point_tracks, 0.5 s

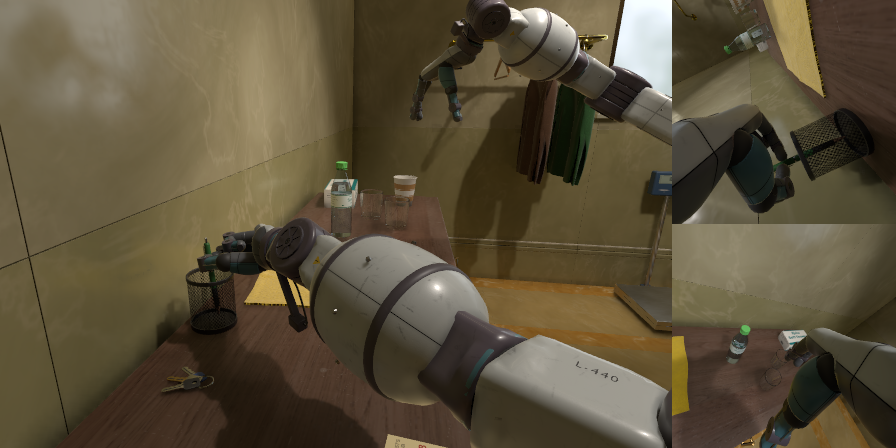R 259 -286 1076, 0 96 28, -57 -23 79, 119, tips 21 -14 152, 30 130 154, 6 130 155. L -224 55 718, -97 11 22, -18 29 -94, 1, tips 23 -39 134, 28 -64 135, 9 -56 79. Camera 387, 0 -96 -28
0: (437.6, 64.2, 1.042)
1: (455.6, 114.1, 1.022)
2: (414.9, 112.8, 1.131)
3: (0.021, -0.014, 0.152)
4: (0.030, 0.130, 0.154)
5: (0.006, 0.130, 0.155)
10: (270.8, 247.9, 0.691)
11: (203.5, 256.8, 0.708)
12: (209.3, 252.4, 0.728)
13: (0.023, -0.039, 0.134)
14: (0.028, -0.064, 0.135)
15: (0.009, -0.056, 0.079)

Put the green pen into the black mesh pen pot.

0: (437.5, 64.4, 1.042)
1: (455.6, 114.2, 1.022)
2: (414.9, 112.9, 1.131)
10: (270.7, 247.9, 0.691)
11: (201.4, 258.4, 0.702)
12: (211.1, 251.1, 0.735)
13: (0.024, -0.033, 0.133)
14: (0.026, -0.079, 0.135)
15: (0.009, -0.053, 0.089)
